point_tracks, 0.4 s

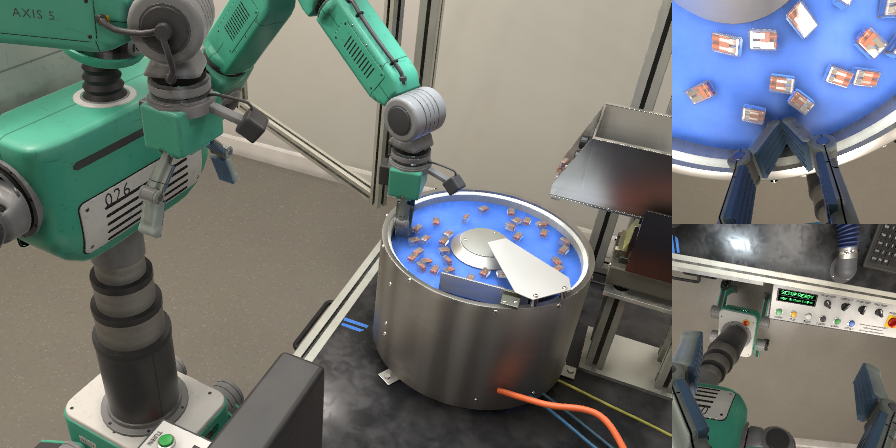R -166 -21 766, -4 83 56, -48 47 -74, 116. L 116 10 1148, -3 83 55, -31 52 -80, 0. Base. Camera 651, 4 -83 -56
0: (181.4, 108.9, 0.699)
1: (226.6, 179.9, 0.816)
2: (150.7, 233.7, 0.716)
10: (408.4, 168.1, 1.081)
11: (400.9, 232.1, 1.140)
12: (403.6, 226.0, 1.156)
base: (0.000, 0.000, 0.000)

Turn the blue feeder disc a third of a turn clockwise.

0: (182.0, 108.9, 0.699)
1: (227.1, 179.9, 0.816)
2: (151.2, 233.7, 0.716)
10: (412.2, 165.5, 1.101)
11: (403.3, 228.2, 1.160)
12: (407.5, 222.6, 1.175)
